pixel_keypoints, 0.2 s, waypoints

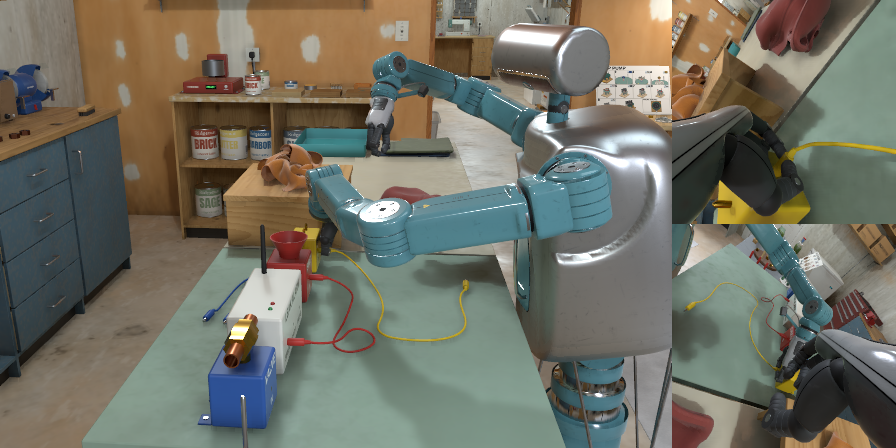R 104 -160 1583, 0 95 31, -41 29 -87, 12, tips 17 27 106, 18 66 108, 6 43 74. L -25 68 1510, -16 93 33, -13 31 -94, 0, tips 21 -36 105, 19 -57 107, 7 -45 62. Camera 570, 0 -95 -32

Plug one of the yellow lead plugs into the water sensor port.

R543323500545396502539401498t500500500i500500500m500500499 L495469499486545501487542497t500482489i503517488m500501499
